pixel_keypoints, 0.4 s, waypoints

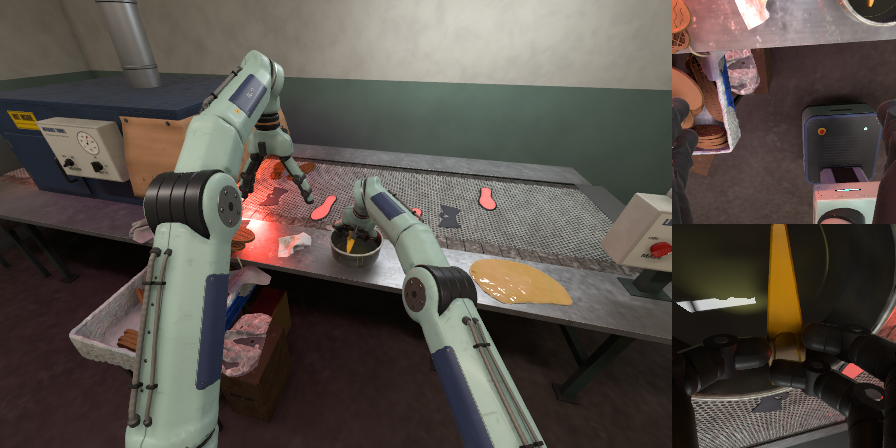R 62 38 1005, -11 44 89, -93 -37 7, 10, tips 0 -21 160, 15 22 162, -15 -1 156. L -161 -83 746, 0 82 57, 97 14 -20, 152, tips 0 92 177, 15 -91 178, -15 -91 178. Camera 682, 0 -82 -57

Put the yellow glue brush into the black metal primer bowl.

R522498512518521511513518510t500509495i500484492m500500500 L434389500
